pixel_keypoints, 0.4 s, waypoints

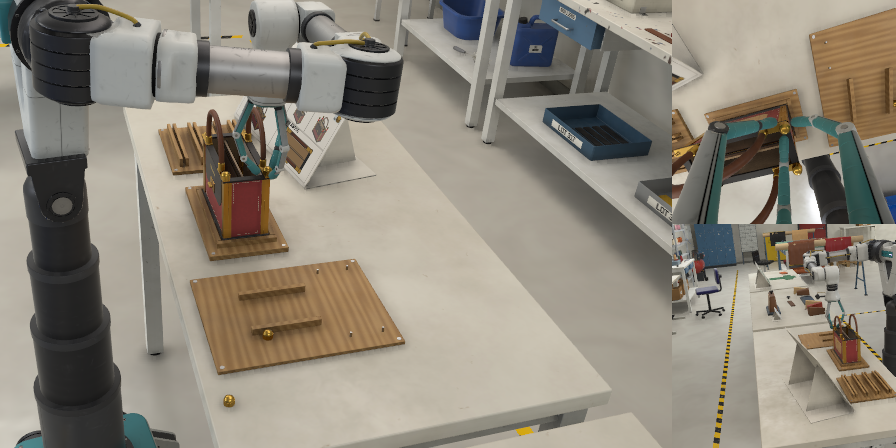R -133 -105 1573, -7 85 53, -45 45 -78, 25, tips 0 -19 199, 17 9 199, -16 10 199. Base. Camera 909, 8 -85 -53

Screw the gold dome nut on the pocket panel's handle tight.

R433332500433411498429423502t500506500i494497500m506497500 B500500500
